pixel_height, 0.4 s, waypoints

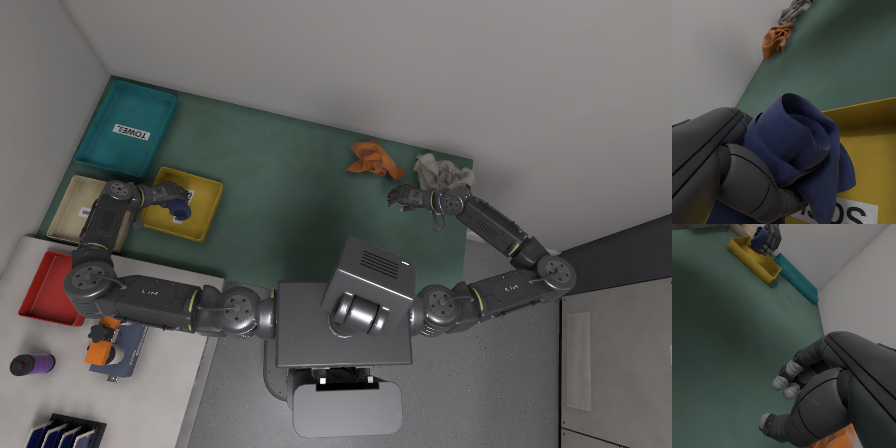R 308 1080 408, -16 98 7, -92 -17 36, 22, tips 13 22 105, 18 57 105, 4 57 105, -10 57 102, -23 59 92. L -357 1146 415, 14 99 7, -87 16 -47, 19, tips 13 -22 105, 18 -54 105, 3 -54 105, -11 -49 103, -23 -50 92. Base. Camera 1213, 10 95 30, 99 -11 0

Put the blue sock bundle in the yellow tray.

R396205133499499500501t500500500i500500500m500500500r500500500l500500500 L182207023501500498497t500499500i500501500m500500500r500500500l500500500 B501500500
